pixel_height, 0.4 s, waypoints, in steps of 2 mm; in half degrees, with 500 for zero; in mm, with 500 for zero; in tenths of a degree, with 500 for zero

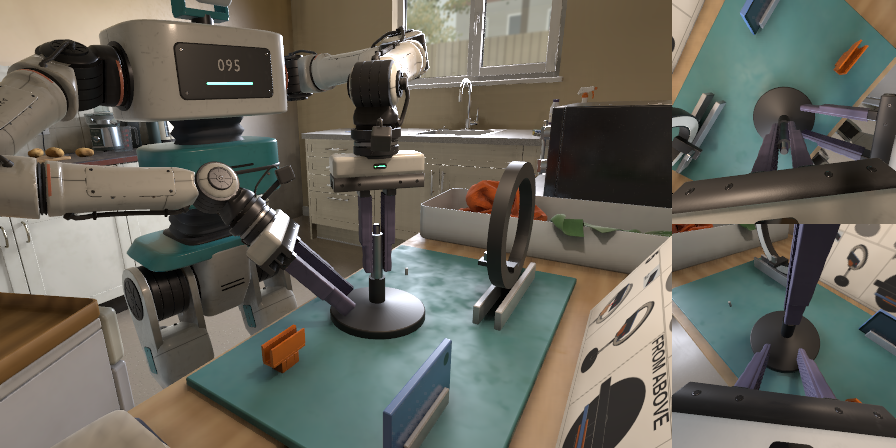R 2 297 592, 71 70 0, 1 0 -100, 50. L 54 241 591, 0 100 0, -99 0 -13, 17. Base. Camera 1161, -1 29 96, 100 4 0

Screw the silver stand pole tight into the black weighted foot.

R343298429501500501501 L377262459500541500483
